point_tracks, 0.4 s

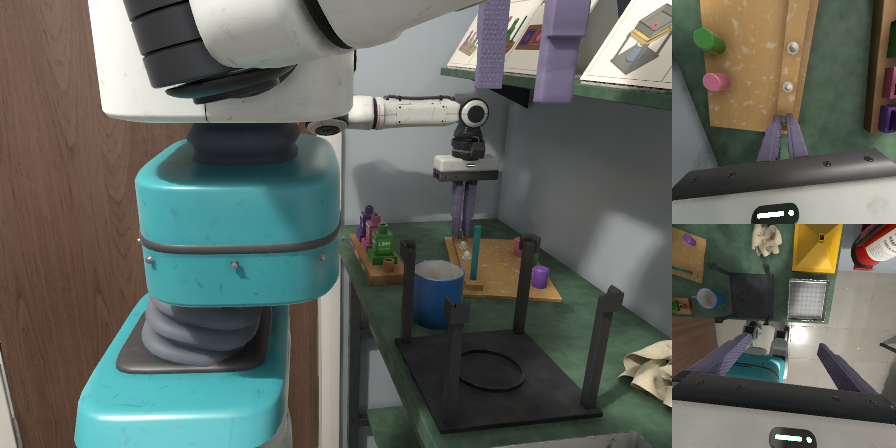R 149 -119 443, -1 95 32, 6 32 -95, 128. L 276 14 1188, -1 95 32, -99 4 -15, 11. Base. Camera 427, 1 -95 -32
0: (533.6, -85.2, 0.405)
1: (486.5, 74.2, 0.513)
2: (556.1, 85.5, 0.373)
10: (464.1, 176.5, 1.150)
11: (453.0, 229.7, 1.186)
12: (466.4, 229.1, 1.191)
base: (0.000, 0.000, 0.000)

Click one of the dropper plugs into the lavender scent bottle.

0: (533.6, -85.3, 0.405)
1: (486.5, 74.1, 0.513)
2: (556.2, 85.5, 0.373)
10: (461.9, 171.4, 1.147)
11: (453.3, 224.8, 1.184)
12: (462.0, 224.4, 1.187)
